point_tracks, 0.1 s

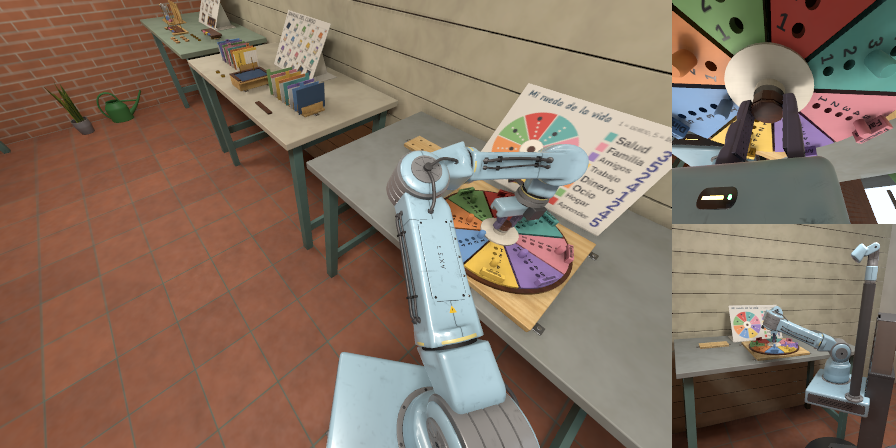R 476 -3 702, 0 65 76, 99 -11 9, 32. Base. Camera 1448, 0 -65 -76
0: (535.7, 189.0, 0.610)
1: (500.7, 222.9, 0.699)
2: (518.2, 220.9, 0.704)
base: (0.000, 0.000, 0.000)

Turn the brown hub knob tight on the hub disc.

0: (536.9, 190.7, 0.605)
1: (506.4, 222.6, 0.698)
2: (514.4, 224.6, 0.694)
